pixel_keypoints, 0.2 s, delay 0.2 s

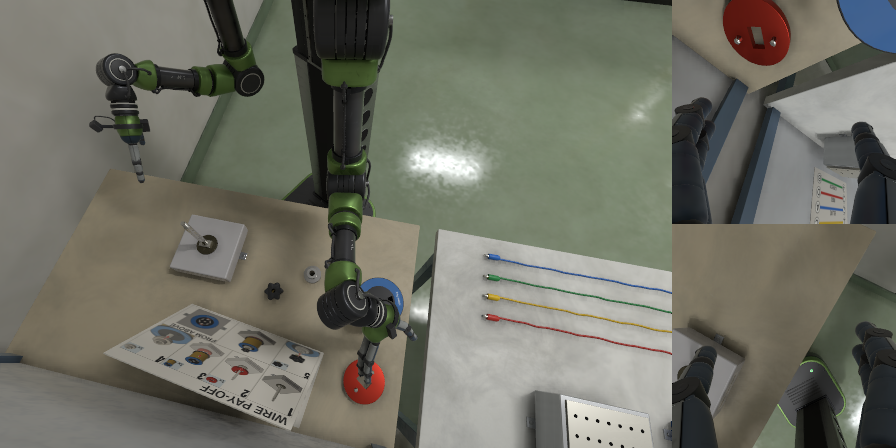R -570 -190 927, -26 57 78, -35 -81 47, 126, tips 0 -75 146, 12 74 147, -12 74 147. L 124 303 745, 24 82 52, 82 -46 35, 126, tips 0 75 145, 12 -74 147, -12 -74 147. Base. Camera 1836, -1 -39 -92

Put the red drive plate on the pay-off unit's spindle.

R293351499t500500500i500500500m500500500 L530656525562674527514729535 B500500500
